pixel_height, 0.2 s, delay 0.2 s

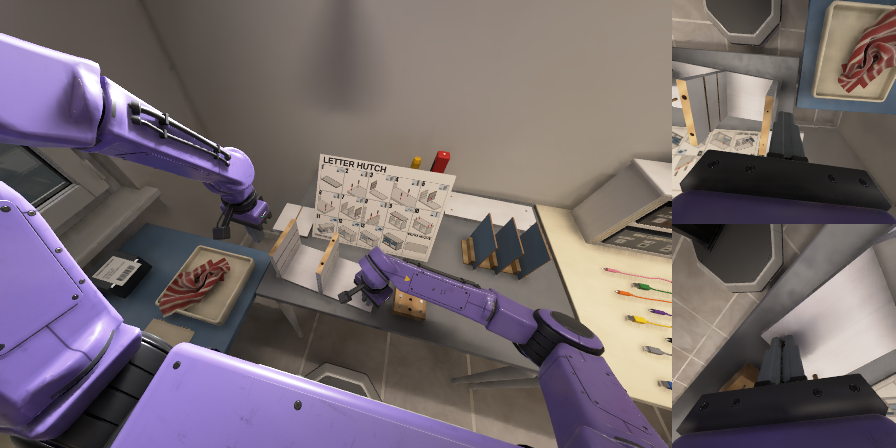R 97 664 234, 0 100 0, -64 0 77, 6. L -203 479 335, 0 100 0, -93 0 36, 0. Base. Head 14 52. Camera 698, 0 79 62, 100 0 0

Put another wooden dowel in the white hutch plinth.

R367298034500500500512 L257235219 B500500500
